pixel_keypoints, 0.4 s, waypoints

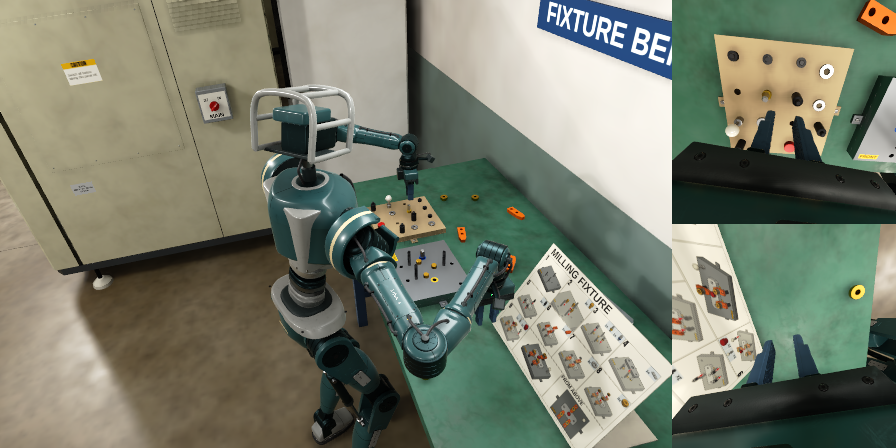R 385 243 1212, 10 82 57, -98 19 -10, 27. L 280 -111 1786, 11 82 57, 5 56 -82, 26. Base. Camera 1085, -11 -81 -57

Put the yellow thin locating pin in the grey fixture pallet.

R652587500656636500639642500 L571420529571465529571456528 B500500500
